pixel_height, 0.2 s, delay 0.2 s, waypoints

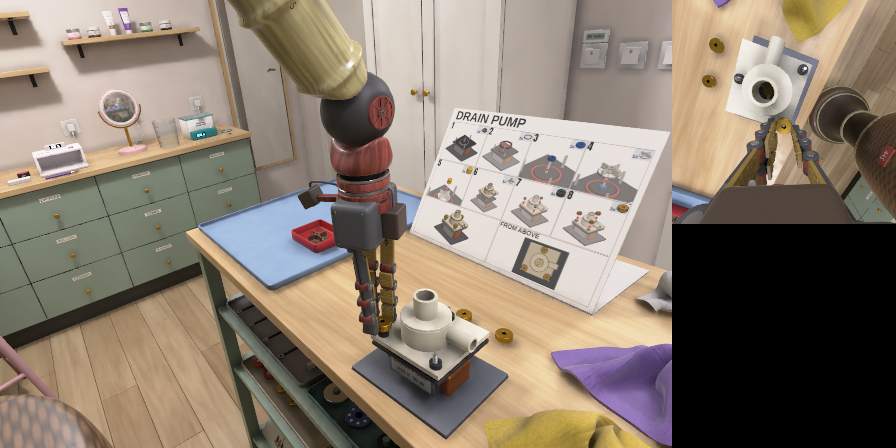R 15 366 488, 0 100 0, -47 0 -88, 22. Camera 466, -4 42 91, 99 11 0

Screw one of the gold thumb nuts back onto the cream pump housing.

R374312101501506500509
